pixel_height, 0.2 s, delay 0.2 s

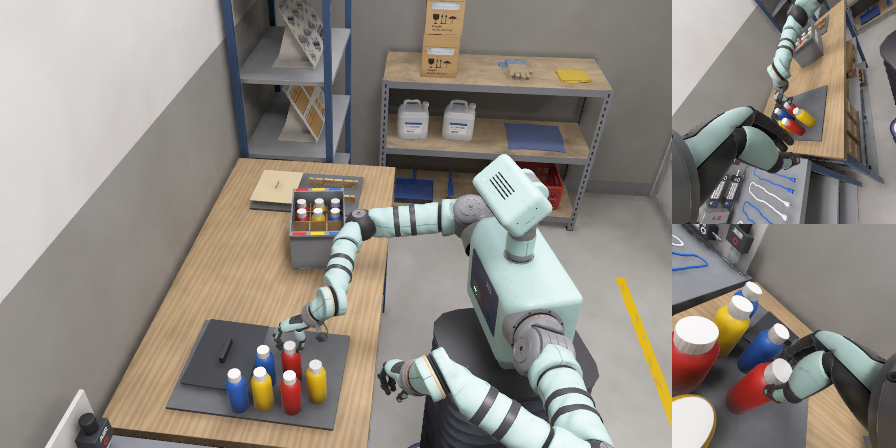R -135 1173 1029, -9 99 -7, -97 -7 24, 34, tips 13 17 105, 18 63 106, 4 63 106. L 109 966 728, -5 100 4, 60 6 -80, 12, tips 12 -27 105, 17 -52 105, 4 -51 106. Base. Camera 1307, -1 60 80, 100 1 0

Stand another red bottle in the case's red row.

R289346134500500500492t500498500i500489500m500491500 L395391341500500500499t500500500i500500500m500500500 B500500500
